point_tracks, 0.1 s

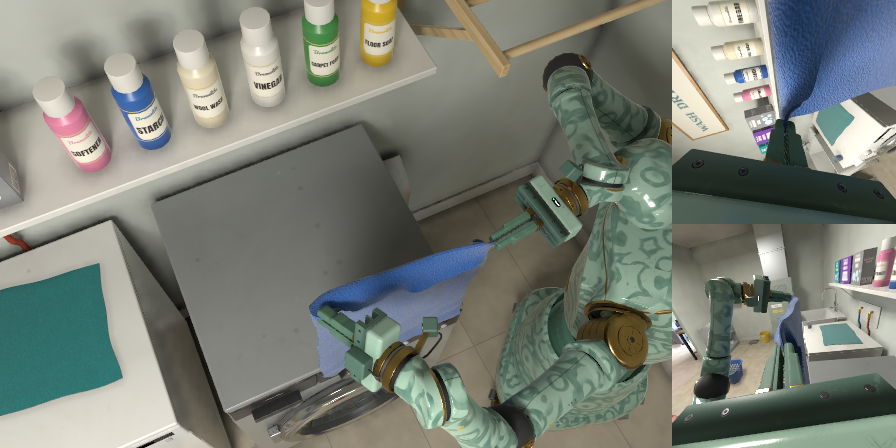R 269 26 1069, -86 49 -14, -50 -79 34, 4. L -14 141 988, -73 -43 53, -6 81 58, 3. Camera 2305, -2 -45 -90
0: (558.0, 203.1, 1.085)
1: (503.0, 244.5, 1.064)
2: (494.3, 232.7, 1.073)
10: (386.5, 358.9, 0.924)
11: (325.6, 321.2, 0.995)
12: (326.3, 310.4, 0.982)

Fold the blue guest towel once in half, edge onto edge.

0: (561.2, 210.3, 1.083)
1: (508.8, 253.9, 1.059)
2: (500.8, 244.7, 1.067)
10: (389.6, 368.4, 0.921)
11: (328.1, 329.9, 0.991)
12: (328.7, 320.4, 0.980)
